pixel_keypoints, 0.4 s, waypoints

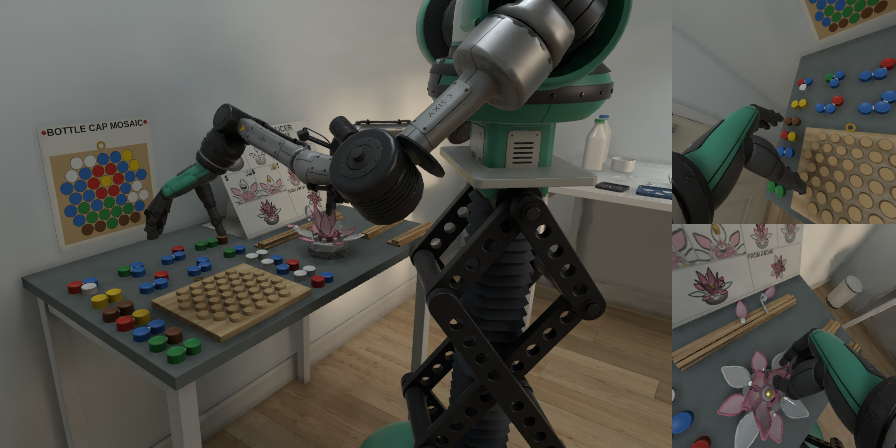R -14 -35 1268, -22 97 15, 21 -10 97, 8, tips 15 31 124, 15 63 126, 7 43 74, -10 40 66, -21 39 60. L -272 11 921, 0 95 32, 100 0 0, 96, tips 15 12 123, 21 -106 124, 4 -106 125, -13 -107 122, -28 -104 102. Base. Camera 476, 1 -95 -32

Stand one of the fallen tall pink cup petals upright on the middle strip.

R504394502492464499495463505t500496500i500504500m500500500l500500500 L347412500384508500322507500 B500500500
